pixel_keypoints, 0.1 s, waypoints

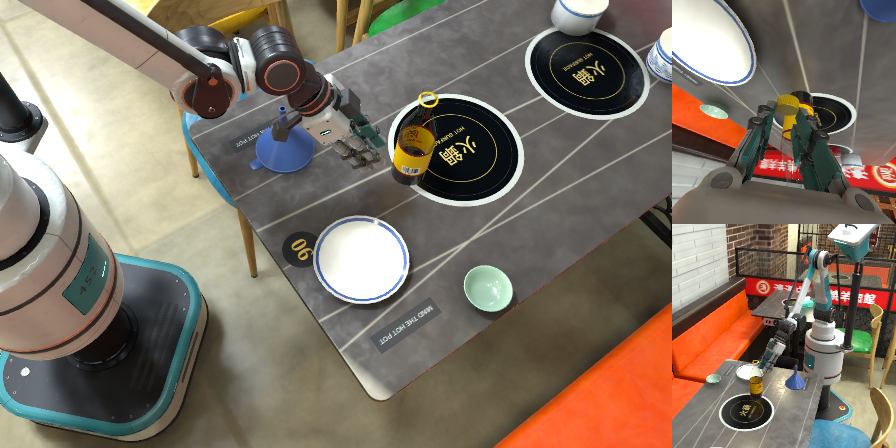R 56 -124 960, 55 40 74, 2 -89 46, 30. Camera 918, 4 -46 -88

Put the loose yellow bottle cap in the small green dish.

R524391463562461468561430464
